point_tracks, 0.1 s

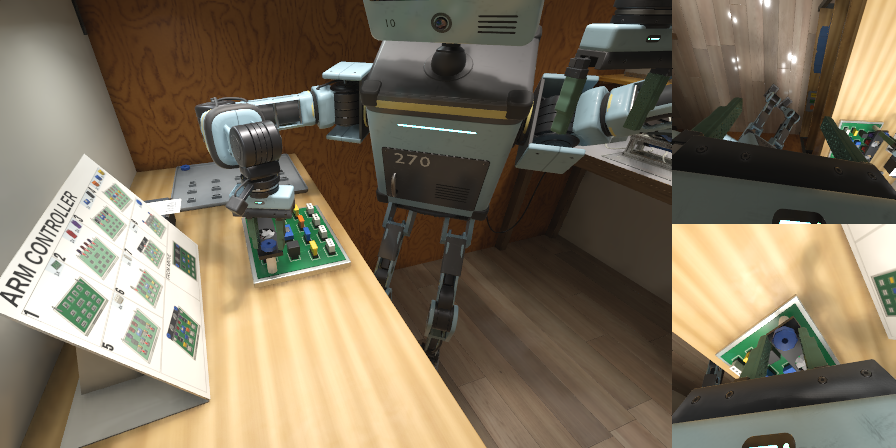R -138 37 672, 0 84 55, -100 -4 5, 40. L 378 -146 472, 0 84 54, -99 8 -13, 110. Base. Camera 1293, 0 -84 -54
0: (261.0, 188.9, 0.607)
1: (282.5, 241.8, 0.671)
2: (253.6, 240.6, 0.674)
10: (639.4, 24.0, 0.406)
11: (556.8, 123.5, 0.463)
12: (636.8, 119.5, 0.480)
base: (0.000, 0.000, 0.000)

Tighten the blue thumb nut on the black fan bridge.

0: (261.1, 188.9, 0.607)
1: (277.8, 240.4, 0.675)
2: (258.0, 242.1, 0.670)
10: (639.4, 24.1, 0.406)
11: (556.8, 123.6, 0.463)
12: (636.8, 119.6, 0.480)
